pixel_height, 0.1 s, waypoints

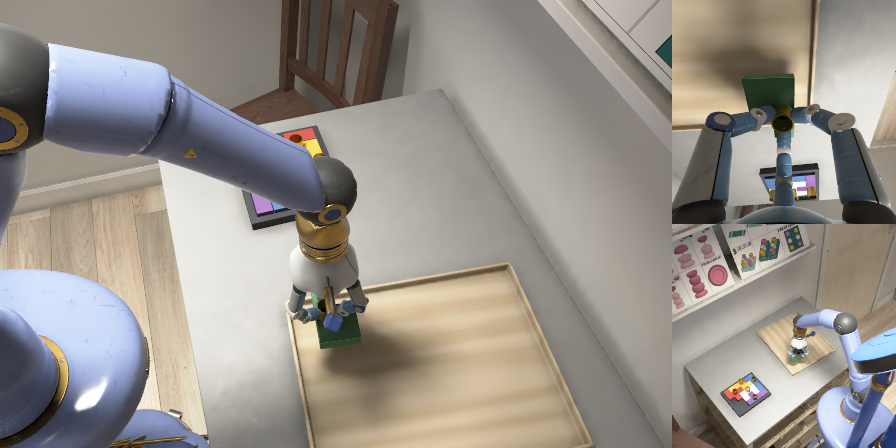R -8 764 443, 0 100 0, -92 0 38, 19, tips 0 -19 144, 15 8 144, -14 8 144. Base. Camera 864, 1 79 61, 100 -1 0

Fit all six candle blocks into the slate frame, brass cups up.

R321295111500497501485t500511495i487492493m513493493 B500500500
